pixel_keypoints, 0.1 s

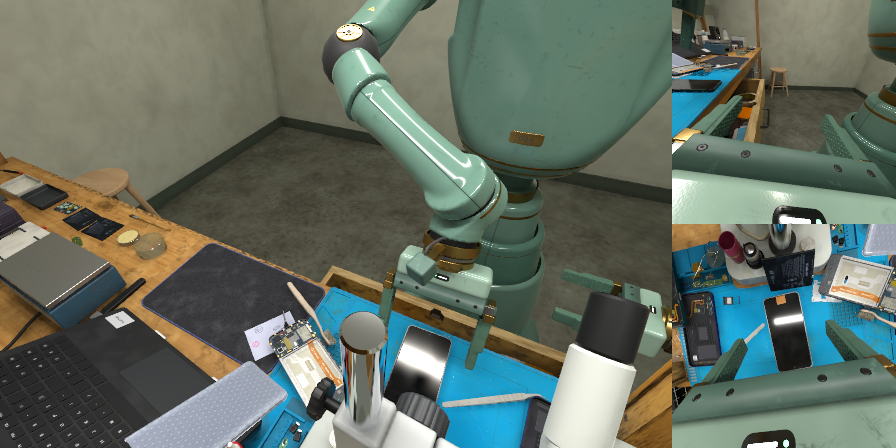R 123 160 467, -15 94 30, -89 -26 37, 110. L 393 120 579, -81 -28 51, 58 -42 70, 110. Camera 524, -5 -76 -64

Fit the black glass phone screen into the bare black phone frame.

R613530495641680490547628490 L817649500
